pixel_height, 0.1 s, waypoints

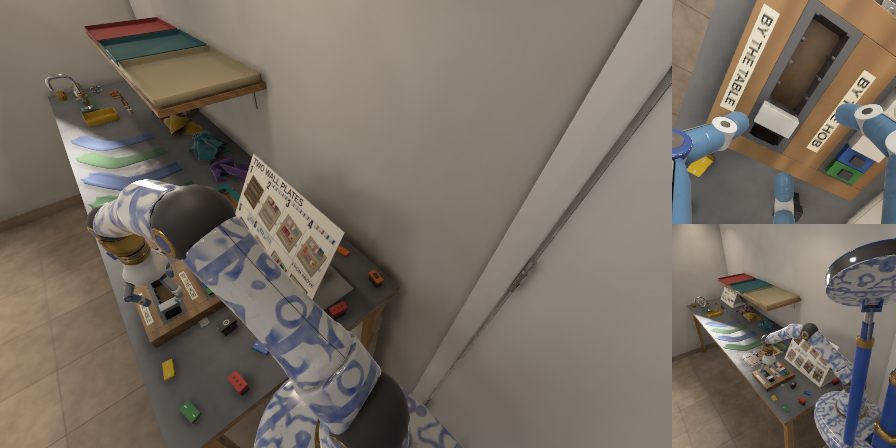R -433 651 411, -1 100 1, 78 0 63, 76, tips 0 -42 147, 48 28 147, -36 21 147. Base. Head -39 45. Camera 743, 0 70 71, 100 0 0

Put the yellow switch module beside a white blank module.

R177270130500500500499t500500500i500500500m500500500 B500500500
